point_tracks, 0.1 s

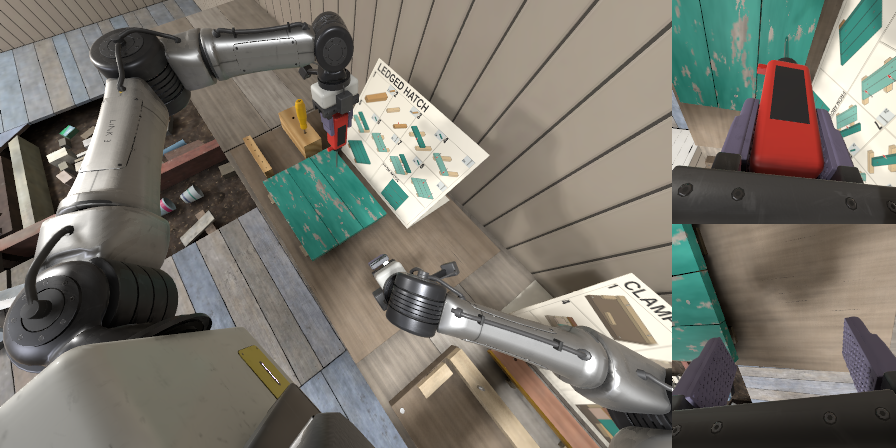R 121 128 505, 2 7 100, 55 83 -7, 94. L 4 -255 570, 7 48 87, 84 -51 21, 42. Base. Head 41 68. Camera 708, 0 -38 -93
0: (404.0, 292.7, 0.385)
1: (374.5, 258.5, 0.508)
2: (403.0, 301.4, 0.501)
10: (332.7, 72.3, 0.465)
11: (346.5, 117.8, 0.576)
12: (326.2, 127.8, 0.563)
base: (0.000, 0.000, 0.000)
head: (0.719, 1.183)

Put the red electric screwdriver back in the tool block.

0: (403.7, 292.5, 0.386)
1: (374.3, 258.4, 0.509)
2: (402.8, 301.2, 0.502)
10: (322.8, 62.0, 0.477)
11: (336.5, 109.3, 0.587)
12: (320.0, 117.2, 0.577)
